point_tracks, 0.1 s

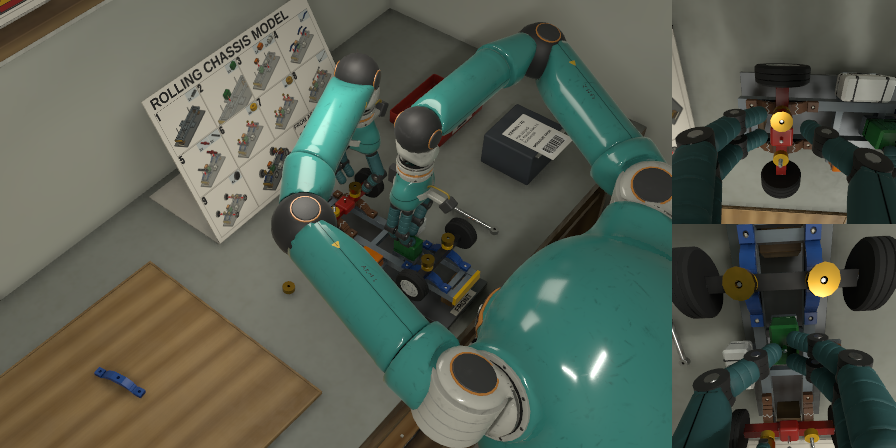R 126 13 1611, 0 67 74, -62 58 -52, 4, tips 0 -11 146, 12 11 147, -12 9 147. L 36 -80 1671, 1 67 74, 77 47 -43, 30, tips 0 24 146, 12 -23 147, -12 -23 147. Base. Camera 1315, -1 -67 -74
0: (412.6, 181.5, 1.522)
1: (412.6, 226.8, 1.617)
2: (404.6, 234.9, 1.605)
3: (0.000, -0.011, 0.146)
4: (0.012, 0.011, 0.147)
5: (-0.012, 0.009, 0.147)
10: (355.8, 127.9, 1.581)
11: (366.2, 184.5, 1.660)
12: (344.4, 171.9, 1.681)
13: (0.000, 0.024, 0.146)
14: (0.012, -0.023, 0.147)
15: (-0.012, -0.023, 0.147)
base: (0.000, 0.000, 0.000)

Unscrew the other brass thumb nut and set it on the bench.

0: (412.3, 186.3, 1.532)
1: (413.9, 229.8, 1.629)
2: (403.4, 240.7, 1.612)
3: (0.000, -0.016, 0.148)
4: (0.012, 0.016, 0.149)
5: (-0.012, 0.010, 0.147)
10: (354.5, 129.2, 1.584)
11: (359.7, 188.6, 1.658)
12: (348.6, 170.1, 1.689)
14: (0.012, -0.024, 0.147)
